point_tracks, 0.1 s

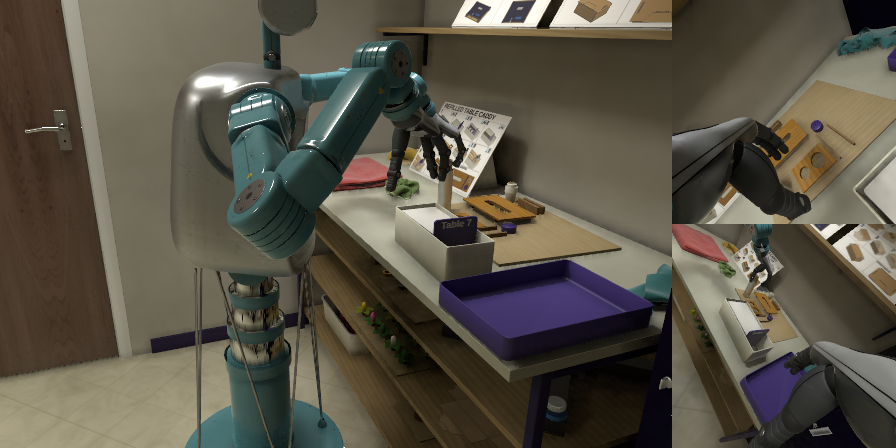R 137 -79 945, 0 94 34, 76 -22 62, 96, tips 15 -12 123, 21 106 124, 4 106 125. L 296 -167 1495, -1 94 34, -97 7 -21, 62, tips 15 -7 124, 21 -84 125, 4 -84 125. Base. Camera 1375, 0 -94 -34
0: (417.6, 107.4, 0.904)
1: (390.9, 183.6, 0.909)
2: (435.7, 172.0, 0.981)
3: (0.015, -0.012, 0.123)
4: (0.021, 0.106, 0.124)
5: (0.004, 0.106, 0.125)
10: (446.5, 117.9, 1.454)
11: (428.9, 162.6, 1.487)
12: (456.9, 161.3, 1.504)
13: (0.015, -0.007, 0.124)
14: (0.021, -0.084, 0.125)
15: (0.004, -0.084, 0.125)
base: (0.000, 0.000, 0.000)

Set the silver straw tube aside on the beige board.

0: (417.7, 107.4, 0.904)
1: (391.0, 183.6, 0.909)
2: (435.7, 172.1, 0.981)
10: (448.8, 109.3, 1.498)
11: (433.2, 152.9, 1.531)
12: (458.0, 151.8, 1.546)
13: (0.015, -0.014, 0.124)
14: (0.021, -0.080, 0.125)
15: (0.004, -0.081, 0.125)
